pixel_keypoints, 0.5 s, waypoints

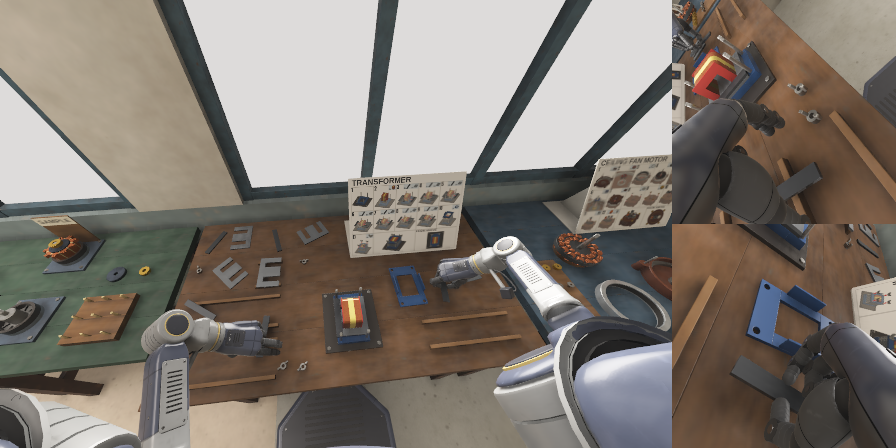R 361 213 761, 0 65 76, -99 -8 7, 7, tips 18 31 107, 18 61 108, 6 45 63, -10 42 56, -22 42 51. L -217 339 607, 0 56 83, -100 1 -1, 96, tips 15 12 123, 23 -106 124, 6 -106 125, -10 -40 66, -21 -39 60. Base. Camera 1541, 0 -65 -76

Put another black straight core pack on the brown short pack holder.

R633613389618635403613636400t500504497i501492496m500500500r499500501l500500500 L404678499399686499439684499t500500500i499500501m500500500r500500500l500500500 B500500500
